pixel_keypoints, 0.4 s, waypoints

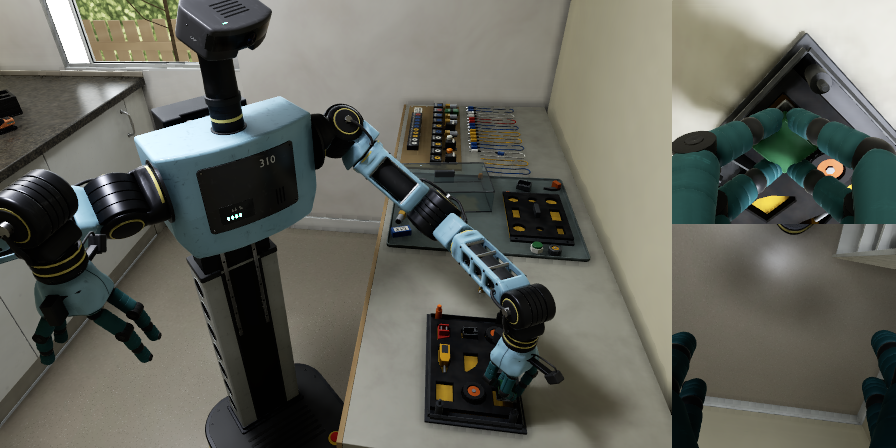R -319 163 651, 5 82 57, 100 -4 -4, 112, tips 19 -66 131, 19 66 131, -19 66 131, -19 -66 131. L 337 319 942, 6 81 58, -83 36 -43, 0, tips 19 8 129, 19 -8 129, -19 -7 130, -19 9 129. Base. Camera 881, -5 -82 -58

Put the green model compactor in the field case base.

R233578500t500500500i500500500m500500500r500500500 L678685510664748510671740510t500492496i502513493m502513493r502486493 B500500500
